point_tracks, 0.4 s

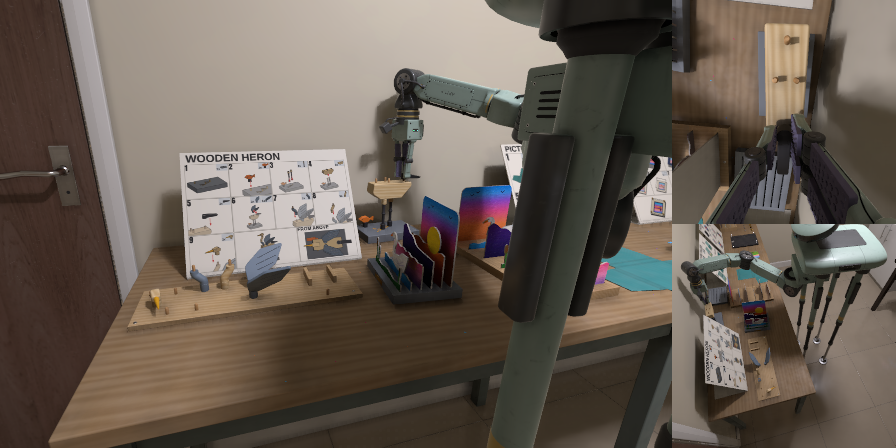R 202 -155 1040, -1 95 31, -37 -29 88, 14. Base. Camera 364, 1 -95 -31
0: (406.0, 128.6, 1.003)
1: (406.5, 171.4, 1.024)
2: (400.1, 169.6, 1.055)
base: (0.000, 0.000, 0.000)

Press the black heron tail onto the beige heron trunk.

0: (405.8, 132.5, 1.006)
1: (405.6, 174.9, 1.031)
2: (400.5, 173.4, 1.055)
